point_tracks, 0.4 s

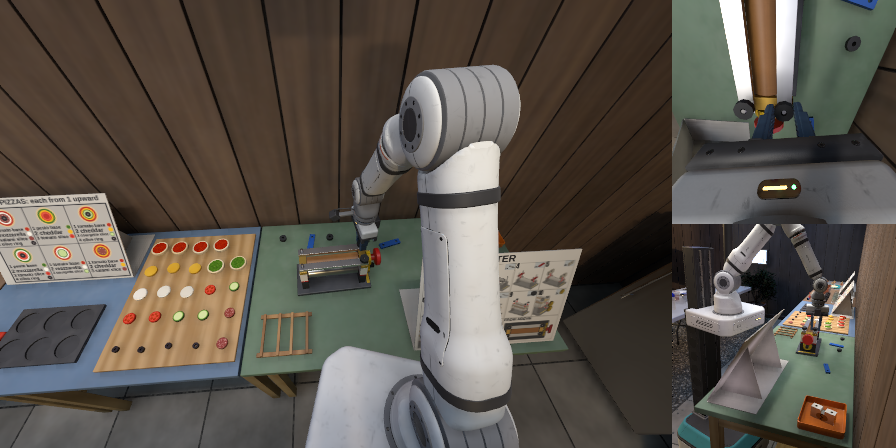R 81 60 815, 0 65 76, -23 -74 63, 27. Base. Camera 810, 0 -65 -76
0: (363.5, 216.6, 0.724)
1: (362.5, 247.6, 0.800)
2: (358.2, 236.0, 0.830)
base: (0.000, 0.000, 0.000)

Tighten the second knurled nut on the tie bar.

0: (363.4, 216.7, 0.724)
1: (358.2, 243.6, 0.811)
2: (362.3, 239.9, 0.820)
